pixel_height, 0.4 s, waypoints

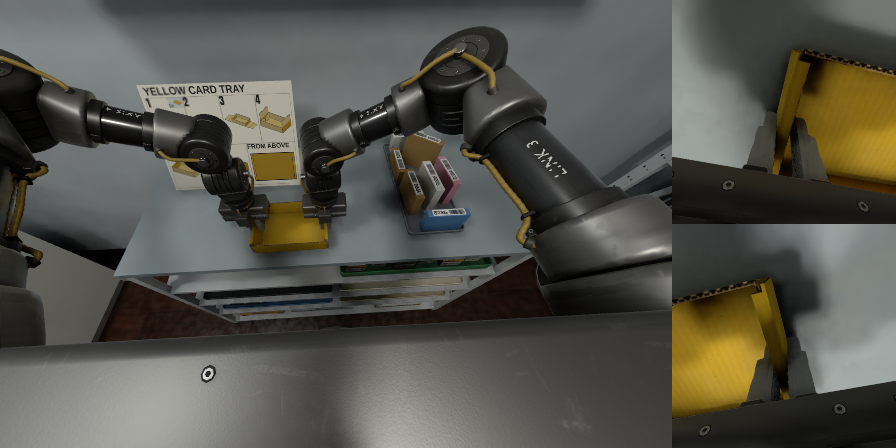R -31 564 351, -1 100 1, 100 1 7, 9. L -227 553 335, 1 100 1, 100 -1 7, 15. Base. Head -3 58. Camera 581, 0 85 53, 100 0 0

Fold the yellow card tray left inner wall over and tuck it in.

R325225009499500500492 L257228018499500501492 B500500500
